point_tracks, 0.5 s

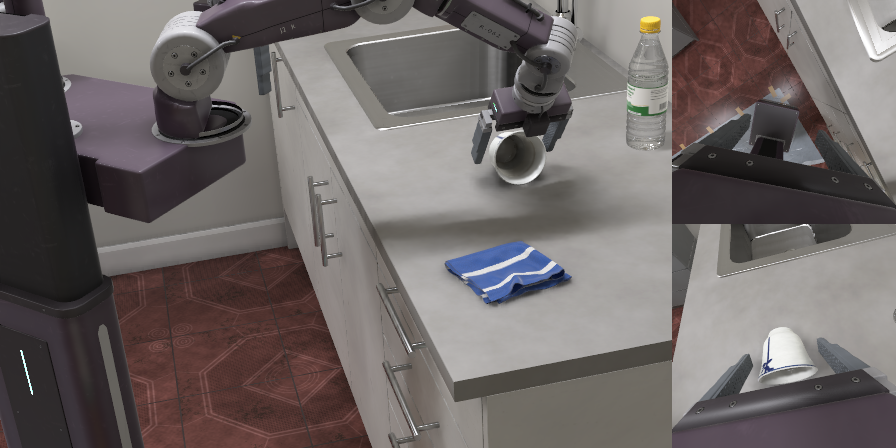R 284 -122 1797, -7 48 88, 97 -17 17, 110. L -173 -247 1952, 8 89 46, 83 19 -52, 110. Camera 787, -9 -89 -46
0: (528.5, 104.1, 1.692)
1: (473.8, 153.5, 1.786)
2: (550.2, 140.3, 1.808)
10: (227.1, 14.3, 1.897)
11: (265.7, 85.9, 1.918)
12: (207.2, 76.5, 1.986)

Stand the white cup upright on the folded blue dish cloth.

0: (524.5, 114.0, 1.715)
1: (473.0, 162.7, 1.809)
2: (545.0, 149.6, 1.830)
10: (227.0, 14.3, 1.897)
11: (265.6, 85.9, 1.917)
12: (207.2, 76.6, 1.986)
